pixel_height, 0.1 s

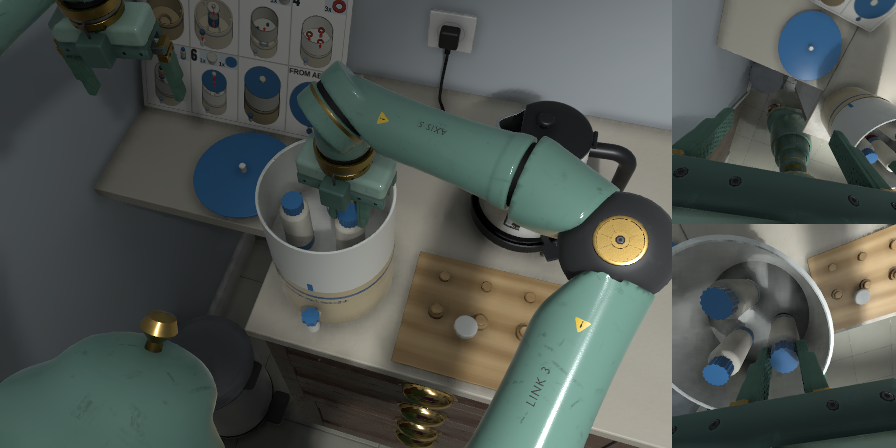R -22 672 409, 0 100 0, 92 0 -40, 29. L -298 566 548, 0 100 0, 99 0 -14, 110. Camera 919, -5 86 50, 100 6 0

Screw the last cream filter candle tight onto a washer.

R348213245500500500471 L134086353
